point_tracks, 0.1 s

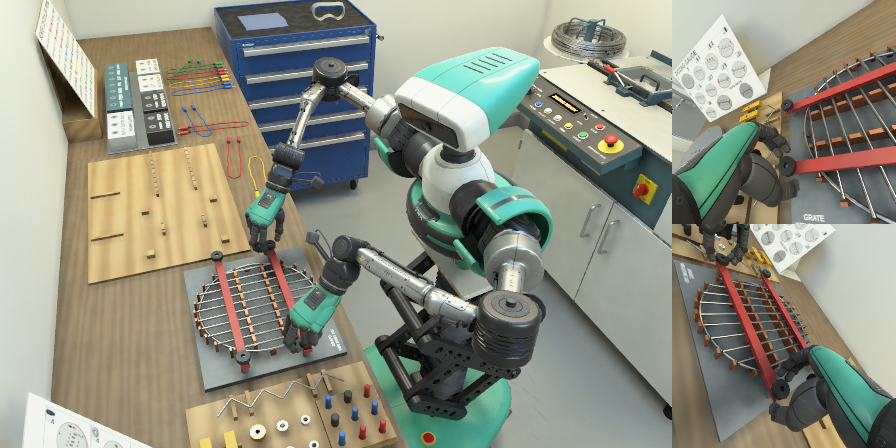R -164 48 1380, -1 78 63, -57 51 -64, 39, tips 15 20 124, 24 74 126, 7 74 125, -10 40 65, -22 39 59. L -62 235 1145, -2 77 64, 76 -40 51, 40, tips 15 -19 124, 24 -74 126, 6 -74 126, -10 -40 66, -21 -39 59. Base. Camera 965, 1 -78 -63
0: (266.1, 203.6, 1.305)
1: (276.9, 235.8, 1.399)
2: (261.5, 248.4, 1.361)
3: (0.015, 0.020, 0.124)
4: (0.024, 0.074, 0.126)
5: (0.007, 0.074, 0.125)
6: (-0.010, 0.040, 0.065)
7: (-0.022, 0.039, 0.059)
10: (304.2, 296.7, 1.069)
11: (316.1, 329.3, 1.160)
12: (293.4, 343.8, 1.130)
13: (0.015, -0.019, 0.124)
14: (0.024, -0.074, 0.126)
15: (0.006, -0.074, 0.126)
16: (-0.010, -0.040, 0.066)
17: (-0.021, -0.039, 0.059)
base: (0.000, 0.000, 0.000)

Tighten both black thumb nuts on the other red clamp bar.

0: (265.1, 203.5, 1.305)
1: (272.4, 234.8, 1.402)
2: (264.2, 249.7, 1.357)
3: (0.014, 0.019, 0.124)
5: (0.007, 0.074, 0.126)
6: (-0.010, 0.040, 0.066)
7: (-0.021, 0.039, 0.059)
10: (303.4, 297.1, 1.069)
11: (311.9, 327.6, 1.164)
12: (296.9, 347.1, 1.124)
14: (0.023, -0.074, 0.125)
16: (-0.010, -0.040, 0.065)
17: (-0.022, -0.039, 0.059)
